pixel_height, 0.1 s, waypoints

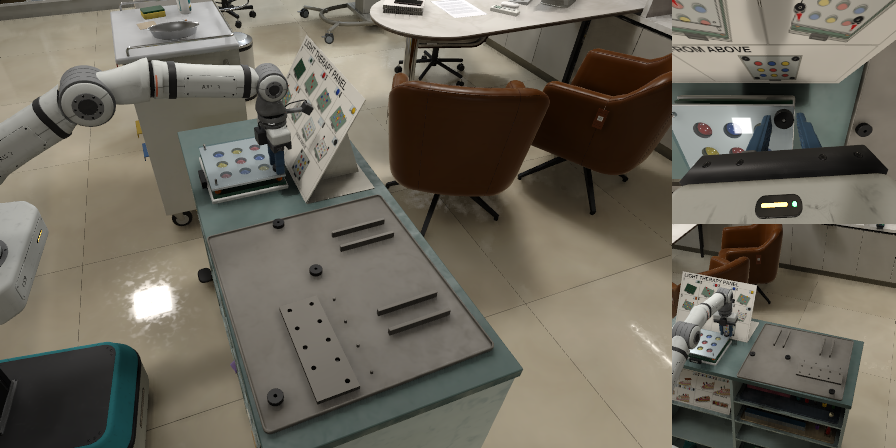R -142 709 1024, 0 100 1, 44 0 -90, 36. Base. Camera 781, 1 66 75, 100 -1 0

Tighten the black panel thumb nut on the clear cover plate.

R276164072500495500500 B499500500
